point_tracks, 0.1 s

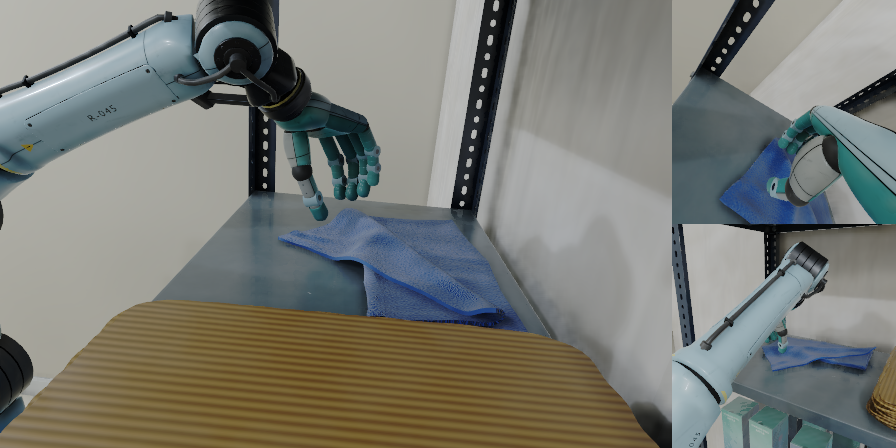R -6 -36 641, 21 90 39, 48 -44 76, 49, tips 17 22 148, 25 89 149, 5 88 149, -15 89 145, -33 91 130. Camera 1542, 7 -94 -34
0: (310.9, 113.1, 0.595)
1: (318.3, 207.4, 0.615)
2: (342.4, 187.9, 0.667)
3: (0.017, 0.022, 0.148)
4: (0.025, 0.089, 0.149)
5: (0.005, 0.088, 0.149)
6: (-0.015, 0.089, 0.145)
7: (-0.033, 0.091, 0.130)

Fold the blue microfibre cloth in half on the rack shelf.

0: (303.2, 117.1, 0.581)
1: (309.3, 213.7, 0.599)
2: (329.1, 194.4, 0.656)
3: (0.018, 0.022, 0.148)
5: (0.005, 0.089, 0.149)
7: (-0.033, 0.092, 0.130)
